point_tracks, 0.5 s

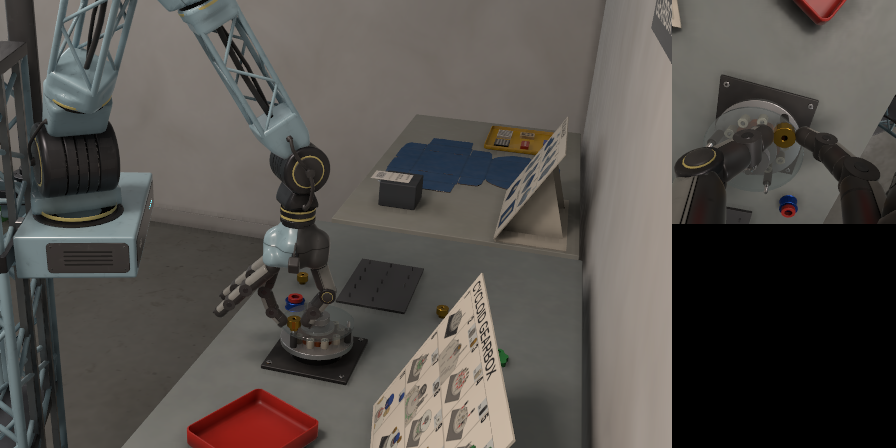R -73 159 1433, -5 93 37, -100 -7 4, 22, tips 0 -23 177, 30 126 155, 0 22 180, -30 127 155. Camera 792, 5 -93 -37
0: (295.7, 251.2, 1.388)
1: (305.6, 314.4, 1.432)
2: (281.9, 312.7, 1.433)
3: (0.000, -0.023, 0.177)
4: (0.030, 0.126, 0.155)
5: (0.000, 0.022, 0.180)
6: (-0.030, 0.127, 0.155)

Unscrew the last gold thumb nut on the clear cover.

0: (296.1, 250.6, 1.388)
1: (300.7, 319.9, 1.410)
2: (287.5, 305.9, 1.455)
3: (0.000, -0.031, 0.176)
5: (0.000, 0.029, 0.179)
6: (-0.030, 0.126, 0.156)
